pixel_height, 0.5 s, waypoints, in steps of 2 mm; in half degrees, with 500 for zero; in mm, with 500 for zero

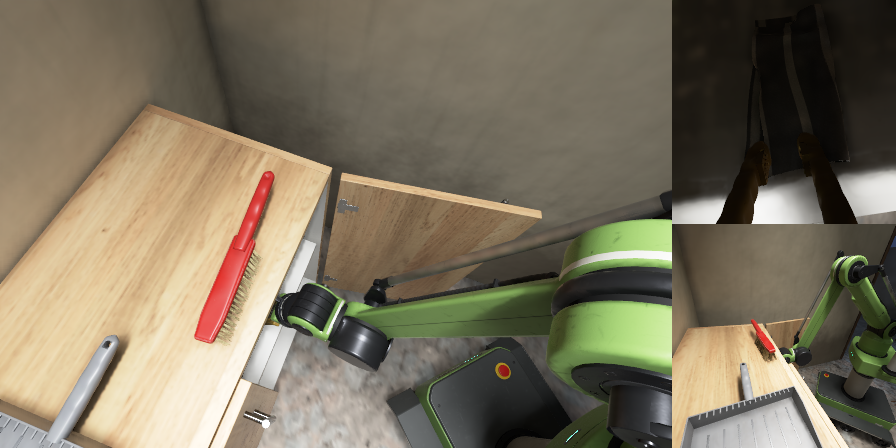R -111 890 193, -50 85 17, 32 0 95, 26. Camera 1384, 8 90 44, 100 -9 0

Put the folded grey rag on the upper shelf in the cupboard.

R259311237499484495500
